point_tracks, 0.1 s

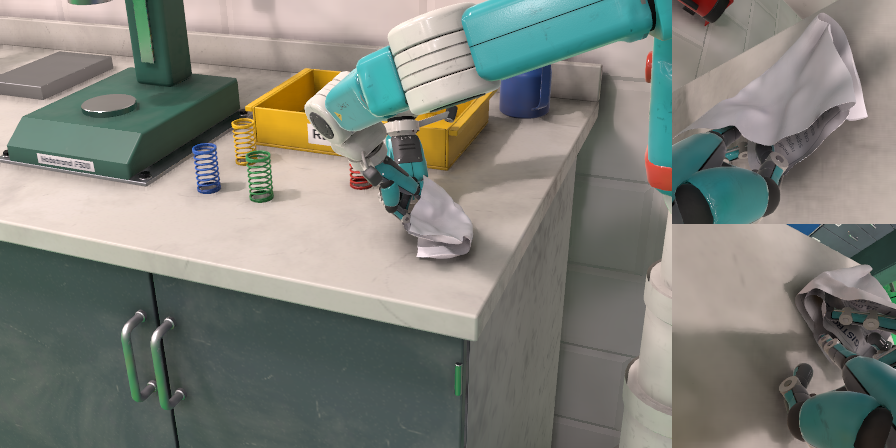R 97 -24 1103, 1 81 59, 13 58 -80, 0, tips 21 55 58, 17 99 59, 3 27 42, -7 24 39, -14 25 36. L 64 6 1011, -13 91 39, -91 5 -41, 0, tips 21 -55 58, 18 -95 64, 3 -26 42, -6 -25 39, -14 -25 36. Camera 1324, -4 -89 -45
0: (415.8, 120.9, 1.033)
1: (410.4, 199.8, 1.111)
2: (413.6, 208.7, 1.095)
3: (0.021, 0.055, 0.058)
4: (0.017, 0.099, 0.059)
5: (0.003, 0.027, 0.042)
6: (-0.007, 0.024, 0.039)
7: (-0.014, 0.025, 0.036)
10: (406.5, 129.5, 0.964)
11: (382.5, 228.9, 1.007)
12: (397.8, 228.0, 1.015)
13: (0.021, -0.055, 0.058)
14: (0.018, -0.095, 0.064)
15: (0.003, -0.026, 0.042)
16: (-0.006, -0.025, 0.039)
17: (-0.014, -0.025, 0.036)

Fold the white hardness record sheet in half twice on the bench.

0: (416.4, 124.1, 1.033)
1: (410.6, 201.5, 1.113)
2: (413.8, 210.7, 1.097)
3: (0.020, 0.054, 0.057)
4: (0.017, 0.092, 0.067)
6: (-0.006, 0.024, 0.039)
7: (-0.014, 0.024, 0.036)
10: (411.5, 132.2, 0.967)
11: (387.4, 231.3, 1.009)
12: (402.7, 230.4, 1.017)
14: (0.018, -0.094, 0.064)
15: (0.003, -0.026, 0.043)
